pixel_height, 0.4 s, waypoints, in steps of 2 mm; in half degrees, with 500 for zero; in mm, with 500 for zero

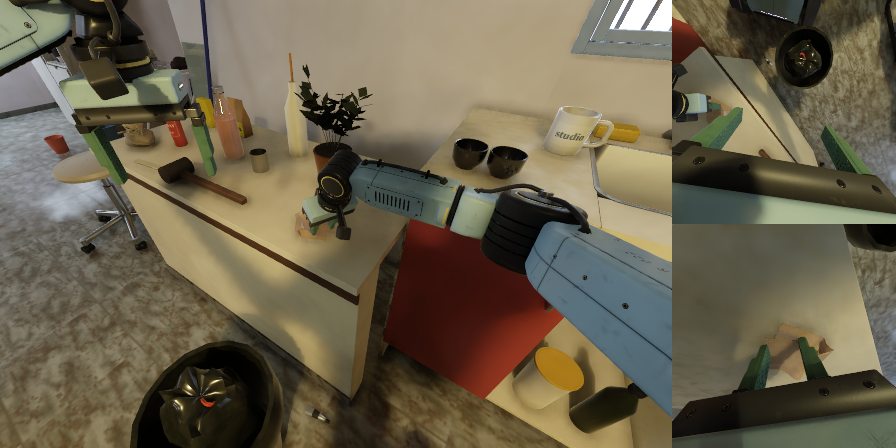R -34 440 518, -21 91 36, -87 0 -50, 40. L -242 188 347, 0 100 0, -98 0 -20, 110. Camera 1221, 0 64 77, 100 0 0

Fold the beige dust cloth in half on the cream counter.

R321227388500501500500
